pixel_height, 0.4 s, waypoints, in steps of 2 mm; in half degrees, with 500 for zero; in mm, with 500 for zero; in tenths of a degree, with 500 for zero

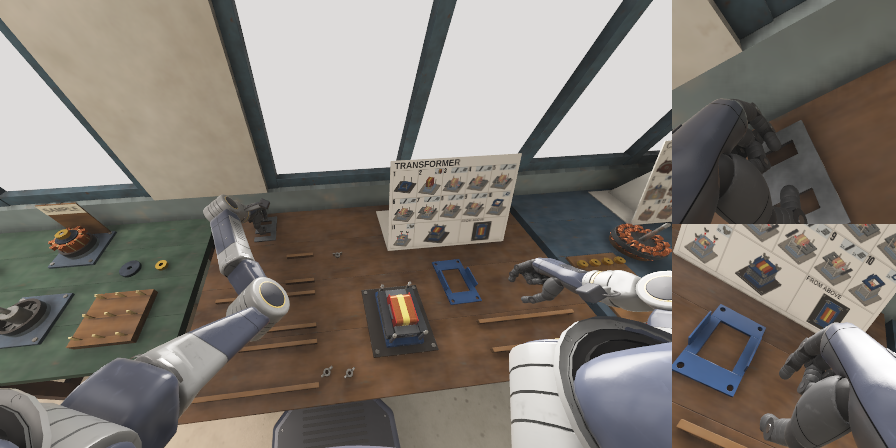R 467 538 247, -19 98 -1, -9 -1 100, 24, tips 15 20 124, 15 74 125, 6 44 74, -10 41 66, -21 39 59. L -259 633 536, 23 97 1, 13 -2 -99, 22, tips 16 -21 107, 17 -73 107, 6 -44 74, -10 -40 66, -21 -39 60. Base. Camera 1455, 0 76 65, 100 0 0

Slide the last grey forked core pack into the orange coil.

R519287458t501500500i500500500m500500500r500500500l500500500 L267229399500501500501t500500500i500500500m500500500r500500500l500500500
